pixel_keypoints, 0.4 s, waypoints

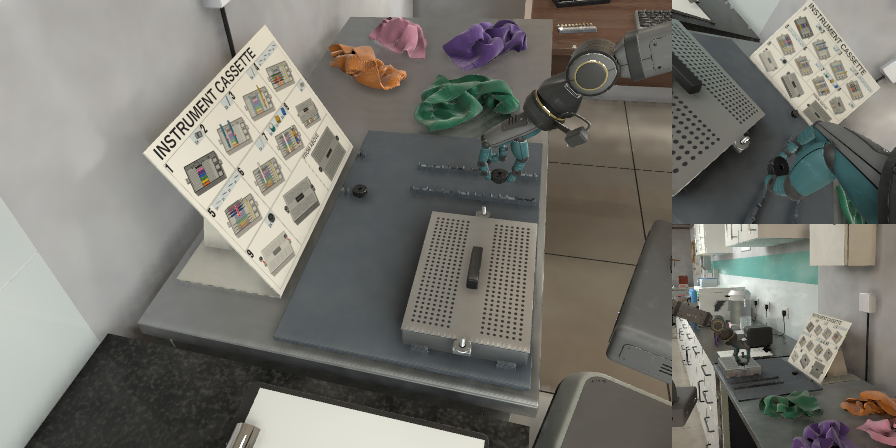R 267 -80 873, 11 74 67, -95 -12 29, 13, tips 13 21 104, 13 55 105, 5 38 53. Base. Camera 642, -11 -74 -67

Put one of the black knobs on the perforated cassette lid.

R654363468654459473640458469t501509498i501491497m500500500 B500500500
